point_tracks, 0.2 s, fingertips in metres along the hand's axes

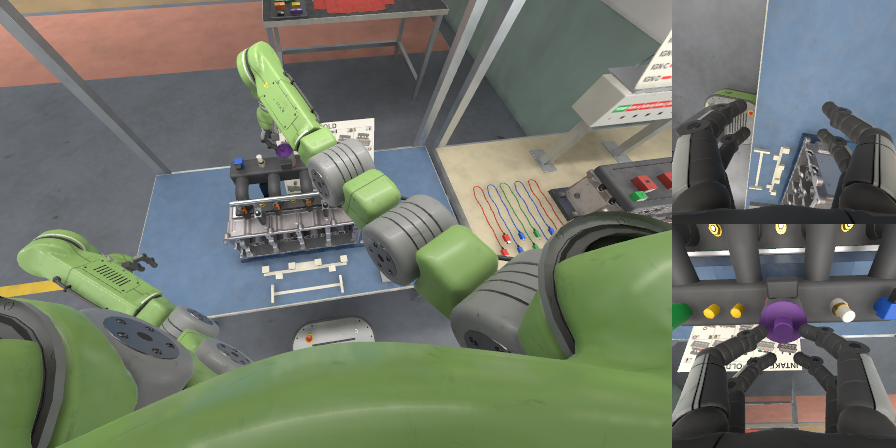R -168 -263 754, -2 29 96, -99 13 -6, 34, tips 19 -25 146, 18 25 146, -18 19 146, -18 -17 146. L -554 171 699, 0 45 89, -32 -85 43, 84, tips 18 50 146, 18 -50 147, -18 -50 147, -18 50 147. Base. Camera 939, 0 -45 -89
0: (273.3, 112.0, 0.639)
1: (290.3, 138.9, 0.755)
2: (273.2, 140.7, 0.752)
3 thumb: (0.019, -0.025, 0.146)
4 index: (0.018, 0.025, 0.146)
5 middle: (-0.018, 0.019, 0.146)
6 ring: (-0.018, -0.017, 0.146)
10: (111.1, 270.5, 0.591)
11: (145.9, 265.2, 0.721)
12: (145.4, 299.0, 0.676)
13 thumb: (0.018, 0.050, 0.146)
14 index: (0.018, -0.050, 0.147)
15 middle: (-0.018, -0.050, 0.147)
16 ring: (-0.018, 0.050, 0.147)
base: (0.000, 0.000, 0.000)

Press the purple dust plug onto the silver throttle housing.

0: (273.3, 111.7, 0.638)
1: (290.6, 138.7, 0.754)
2: (272.9, 140.6, 0.751)
3 thumb: (0.019, -0.026, 0.146)
4 index: (0.018, 0.027, 0.146)
5 middle: (-0.018, 0.026, 0.146)
6 ring: (-0.018, -0.026, 0.146)
10: (111.2, 270.5, 0.591)
11: (146.0, 265.2, 0.721)
12: (145.4, 299.1, 0.676)
